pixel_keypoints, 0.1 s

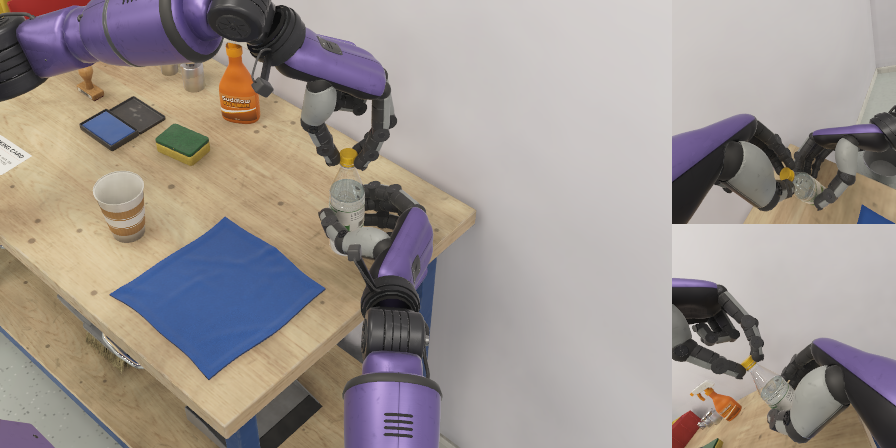R 20 -28 1632, -60 -36 72, 78 -45 42, 52, tips 27 44 216, 37 123 219, 7 122 220, -22 120 212, -48 122 191. L 21 -117 1551, 2 71 70, -96 20 -18, 18, tips 18 -58 217, 42 -100 218, 11 -105 220, -18 -75 98, -39 -74 89. Camera 2129, -1 -71 -71

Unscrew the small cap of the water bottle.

R554513499498485502524464498t501537489i499479495m501485494r500495498l500500500 L511308499505396500518392499t523457483i495518493m498524488r500499500l501500500
